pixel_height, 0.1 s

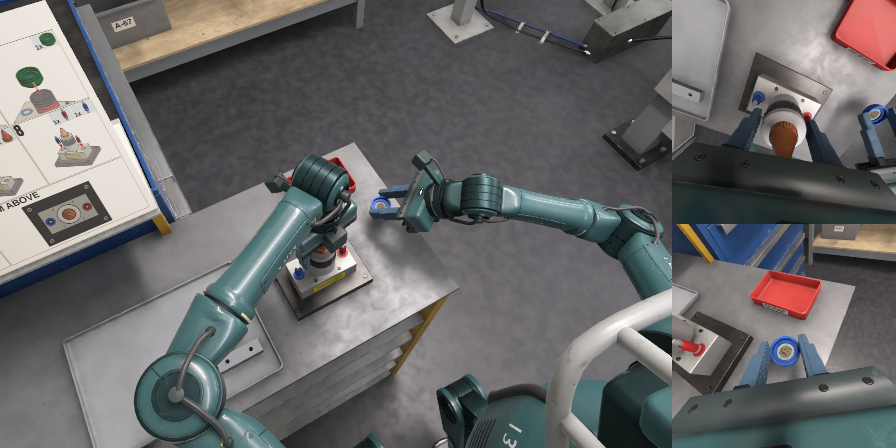R 103 785 471, -70 64 31, 42 1 91, 39. L -12 729 345, -1 100 1, 76 0 65, 61. Base. Camera 845, 2 88 48, 100 -2 0

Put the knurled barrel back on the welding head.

R380203060500500500497 L320249116500456500500 B500500500
